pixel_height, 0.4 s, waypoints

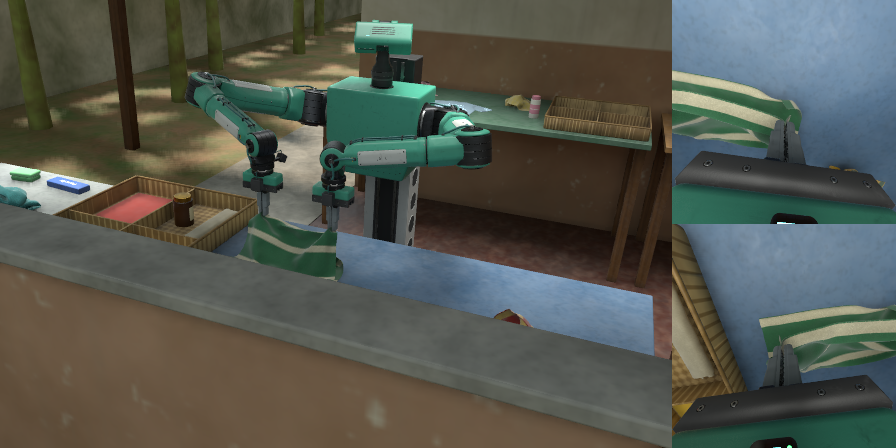R -197 768 1776, 1 100 0, 92 -1 -40, 3. L 10 770 1684, 0 100 0, 92 0 -40, 3. Base. Camera 903, 1 41 91, 100 -2 0

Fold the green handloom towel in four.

R266212120501501501501 L334227119500501500501 B500500500
